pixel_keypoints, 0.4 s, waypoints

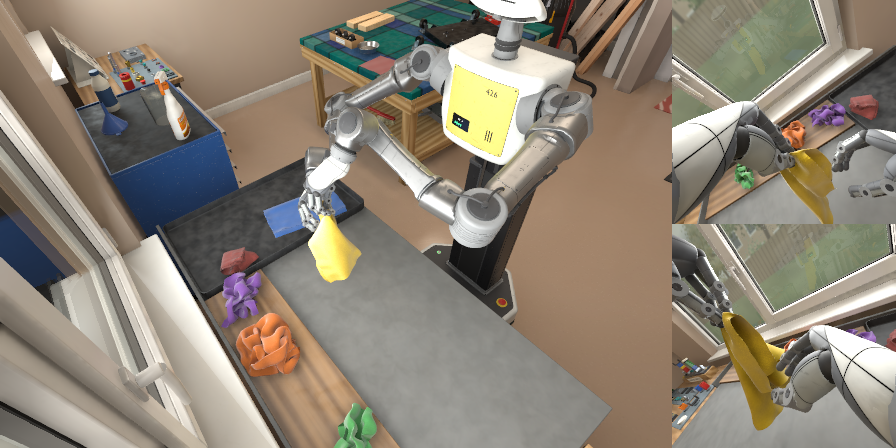R -29 -6 1160, 57 78 -25, -80 47 -37, 28, tips 15 29 134, 25 72 135, 6 73 135, -11 73 131. L -34 -46 1025, 7 70 71, 81 -46 37, 0, tips 17 -42 135, 24 -56 136, 7 -57 136, -11 -51 131. Base. Camera 1061, -7 -69 -72

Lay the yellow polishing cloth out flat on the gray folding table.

R474465492504504493489518490t500500500i500500500m500500500r500499500 L482418500t503476490i498514494m499508496r500500501 B500500500
